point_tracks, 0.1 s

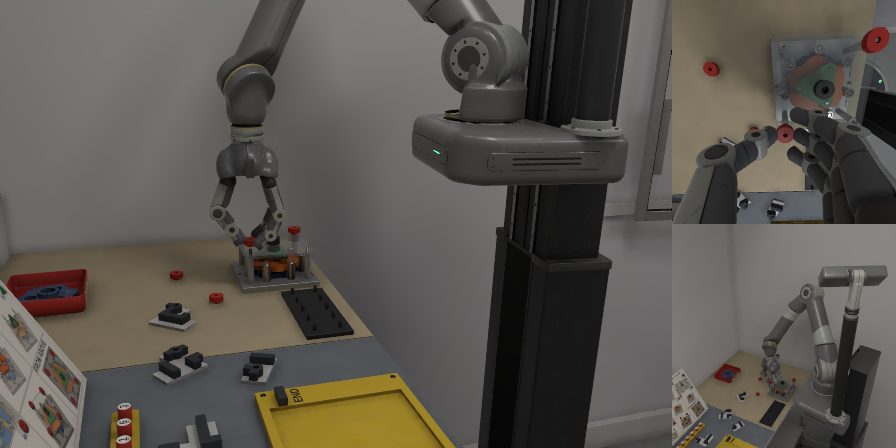R -164 19 1207, -2 96 27, 98 -4 20, 19, tips 0 -20 175, 30 16 176, 0 22 178, -30 16 176. Base. Camera 467, 2 -96 -28
0: (246.8, 170.4, 1.175)
1: (237.7, 233.5, 1.203)
2: (258.7, 232.6, 1.211)
3: (0.000, -0.020, 0.175)
4: (0.030, 0.016, 0.176)
5: (0.000, 0.022, 0.178)
6: (-0.030, 0.016, 0.176)
base: (0.000, 0.000, 0.000)

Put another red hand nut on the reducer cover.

0: (246.7, 171.0, 1.175)
1: (241.5, 233.9, 1.205)
2: (254.6, 233.3, 1.210)
3: (0.000, -0.016, 0.173)
4: (0.030, 0.016, 0.177)
5: (0.000, 0.013, 0.175)
